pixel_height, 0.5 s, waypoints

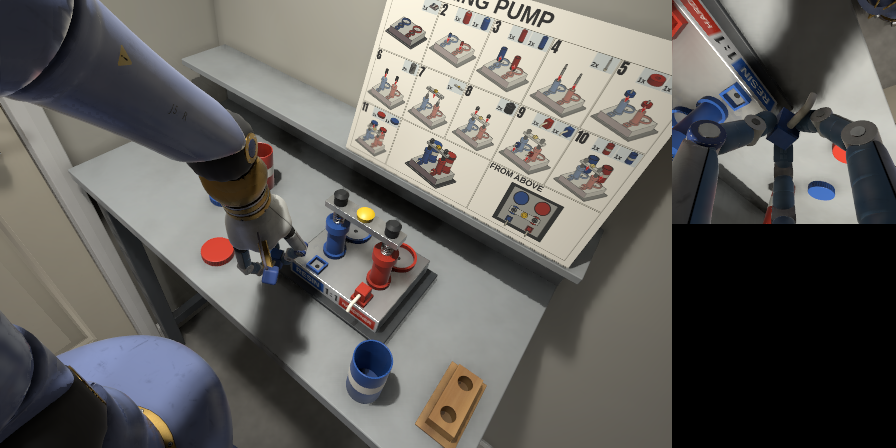R -55 487 382, 18 96 20, -97 13 23, 19, tips 0 -15 146, 15 9 146, -17 9 146. Base. Camera 589, 6 73 68, 100 -8 0

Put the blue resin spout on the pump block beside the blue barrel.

R293256100499538499486t500508497i488493494m513495494
